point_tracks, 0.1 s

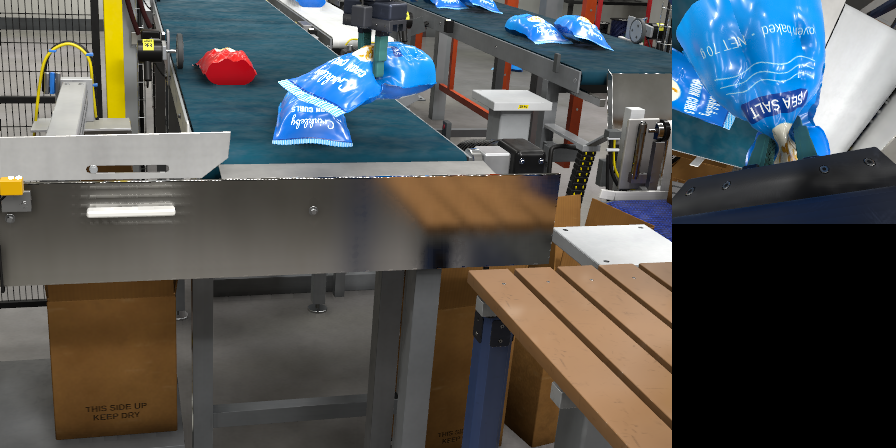R 63 -280 1630, -5 94 34, 72 27 -64, 24. Camera 452, 5 -94 -34
0: (374.5, -0.2, 1.590)
1: (361.0, 65.8, 1.644)
2: (379.2, 69.7, 1.617)

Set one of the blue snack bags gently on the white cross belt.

0: (370.9, 3.5, 1.529)
1: (360.3, 72.0, 1.585)
2: (373.7, 76.1, 1.553)
